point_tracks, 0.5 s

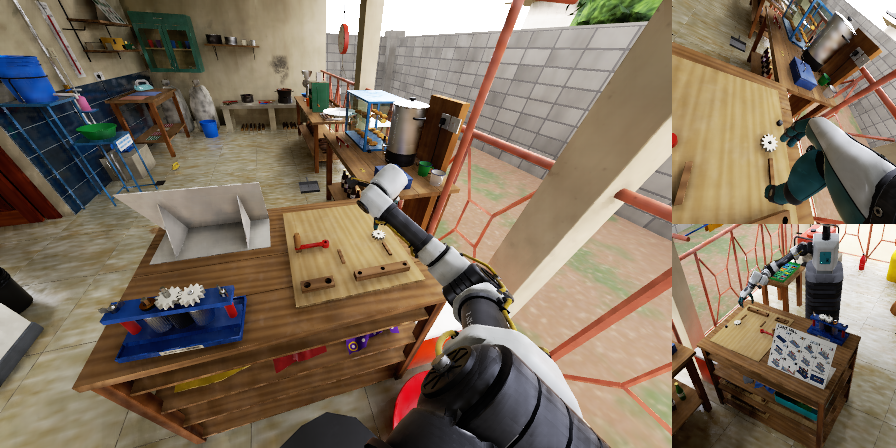R 144 -18 776, -4 79 61, 27 -58 77, 68, tips 15 5 125, 24 88 126, 6 88 125, -10 40 66, -21 39 59. Base. Head -40 36. Camera 1432, 3 -79 -62
0: (382.2, 187.0, 0.702)
1: (374.8, 225.3, 0.742)
2: (378.1, 210.9, 0.810)
3: (0.015, 0.005, 0.125)
4: (0.024, 0.088, 0.126)
5: (0.006, 0.088, 0.125)
6: (-0.010, 0.040, 0.066)
7: (-0.021, 0.039, 0.059)
base: (0.000, 0.000, 0.000)
head: (-0.700, 0.620)

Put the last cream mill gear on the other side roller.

0: (383.5, 200.1, 0.825)
1: (378.3, 232.5, 0.865)
2: (378.3, 219.0, 0.934)
